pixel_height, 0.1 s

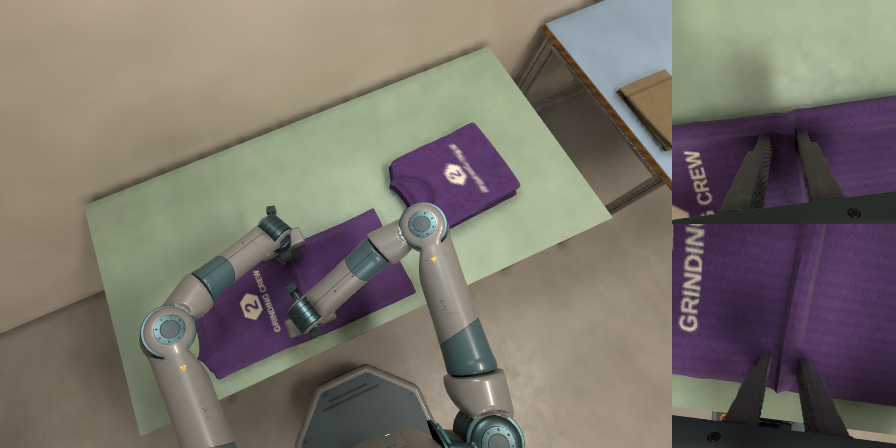R -100 1218 113, 0 100 0, 91 0 41, 32. L -188 1217 319, 0 100 0, 91 0 41, 31. Base. Camera 1234, -3 94 33, 100 3 0

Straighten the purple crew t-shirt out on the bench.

R314324013500500499499 L287257015500500500499 B500500500
